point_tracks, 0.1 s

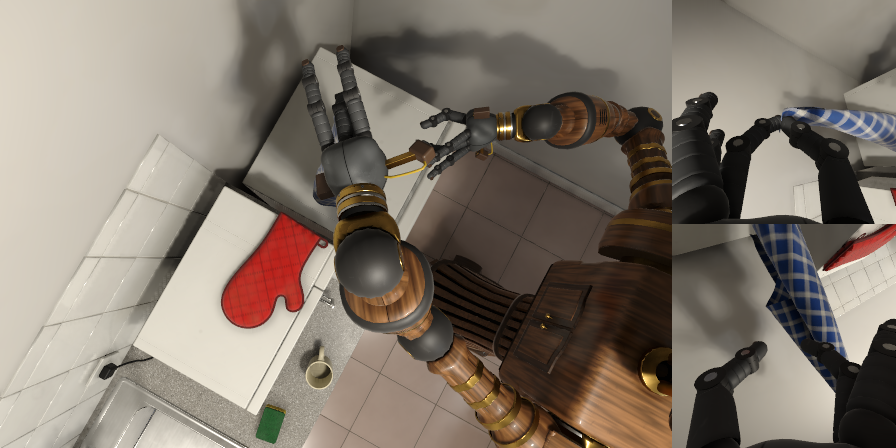R 207 -203 937, -95 4 32, -13 87 -47, 37, tips 0 -28 145, 23 100 131, 0 27 147, -23 101 131. L 17 -161 566, -9 -87 48, 38 41 83, 0, tips 0 4 144, 23 -77 145, 0 -6 148, -23 -78 145. Camera 1385, 0 -8 -100
0: (482.8, 127.3, 0.899)
1: (426.8, 123.5, 0.950)
2: (426.2, 142.9, 0.923)
3: (0.000, -0.028, 0.145)
4: (0.023, 0.100, 0.131)
5: (0.000, 0.027, 0.147)
6: (-0.023, 0.101, 0.131)
10: (356.9, 177.5, 0.509)
11: (349.6, 110.0, 0.575)
12: (344.4, 100.5, 0.558)
13: (0.000, 0.004, 0.144)
14: (0.023, -0.077, 0.145)
15: (0.000, -0.006, 0.148)
16: (-0.023, -0.078, 0.145)

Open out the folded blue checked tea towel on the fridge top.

0: (482.5, 129.5, 0.905)
1: (427.6, 128.6, 0.965)
2: (425.6, 139.9, 0.922)
4: (0.023, 0.104, 0.127)
6: (-0.023, 0.104, 0.129)
10: (351.7, 174.1, 0.510)
11: (345.0, 107.0, 0.576)
12: (339.6, 97.4, 0.559)
13: (0.000, -0.025, 0.123)
14: (0.023, -0.078, 0.145)
15: (0.000, 0.041, 0.108)
